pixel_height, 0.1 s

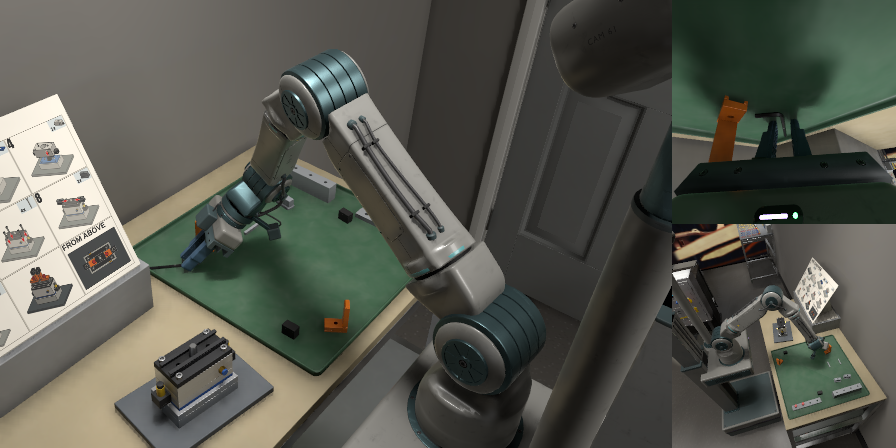R -202 900 1011, -63 76 -15, 24 0 -97, 18. Base. Camera 922, 5 62 79, 100 -8 0

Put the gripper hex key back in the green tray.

R188258022500500500499 B500500500
